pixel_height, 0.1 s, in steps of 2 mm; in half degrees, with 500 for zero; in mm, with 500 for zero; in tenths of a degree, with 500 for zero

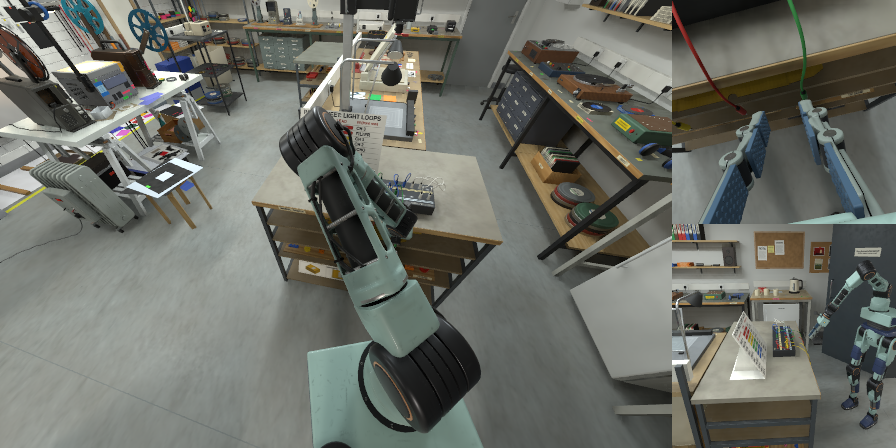R 227 706 550, 16 84 52, 98 -6 -21, 36. Base. Camera 1594, 0 76 65, 100 0 0

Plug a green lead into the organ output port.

R394240418499500498500 B500500500
